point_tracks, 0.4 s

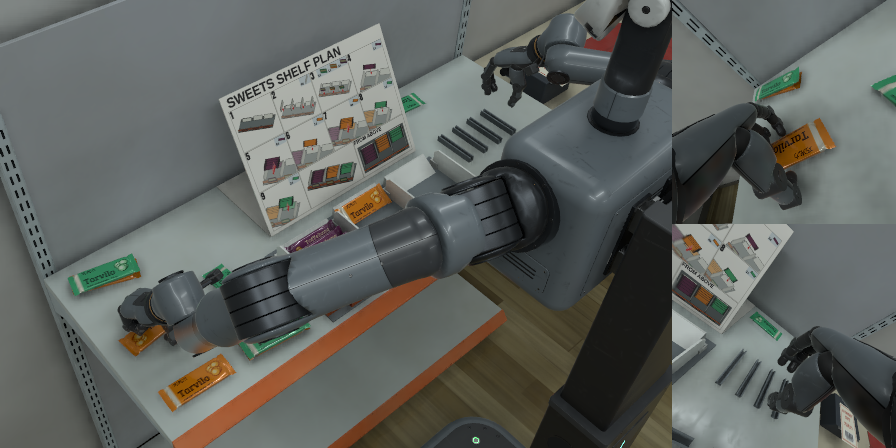R 361 -284 1714, -3 68 73, -66 -56 50, 42, tips 17 17 124, 26 76 125, 6 76 125, -13 40 67. L -334 194 1439, -3 68 73, 84 42 -35, 35, tips 17 -11 112, 27 -81 113, 6 -44 75, -13 -40 66. Base. Camera 1194, 3 -69 -73
0: (511.2, 46.3, 1.627)
1: (511.4, 99.9, 1.699)
2: (489.6, 86.2, 1.730)
3: (0.017, 0.017, 0.124)
4: (0.026, 0.076, 0.125)
5: (0.006, 0.076, 0.125)
6: (-0.013, 0.040, 0.067)
10: (143.5, 287.8, 1.351)
11: (164.2, 335.6, 1.429)
12: (141.6, 321.8, 1.448)
13: (0.017, -0.011, 0.112)
14: (0.027, -0.081, 0.113)
15: (0.006, -0.044, 0.075)
16: (-0.013, -0.040, 0.066)
base: (0.000, 0.000, 0.000)

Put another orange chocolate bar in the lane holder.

0: (510.9, 46.2, 1.627)
1: (511.2, 99.7, 1.699)
2: (489.4, 86.0, 1.730)
4: (0.027, 0.076, 0.125)
5: (0.006, 0.075, 0.124)
6: (-0.013, 0.040, 0.066)
10: (143.7, 288.7, 1.353)
11: (162.6, 335.4, 1.432)
12: (143.7, 323.8, 1.448)
13: (0.017, -0.019, 0.109)
14: (0.027, -0.074, 0.110)
15: (0.006, -0.044, 0.073)
16: (-0.013, -0.040, 0.064)
